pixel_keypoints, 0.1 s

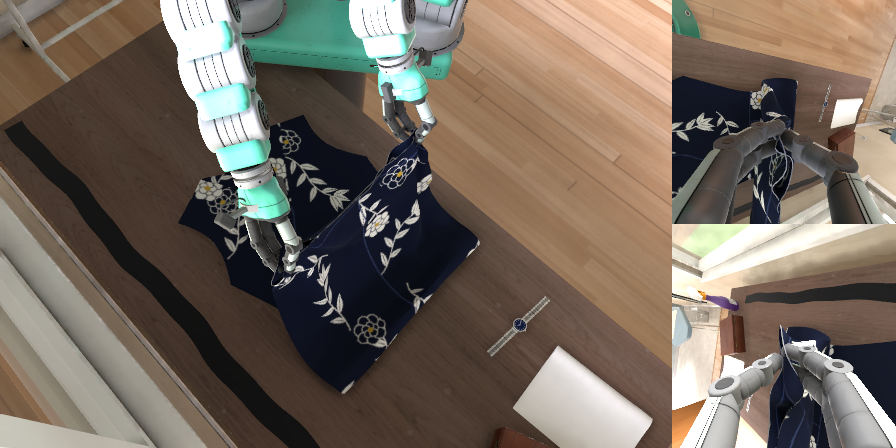R -83 62 906, 26 86 44, -71 -14 69, 0, tips 0 -10 146, 12 6 147, -12 6 147. L 145 -159 1012, 31 68 66, 68 33 -65, 0, tips 0 5 144, 12 -7 147, -12 -12 144. Camera 1878, 2 -42 -91

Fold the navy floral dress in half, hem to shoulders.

R407449541434542546426539545t500520490i500485493m500487494 L540281543562362541554358541t500487494i500514494m500505498
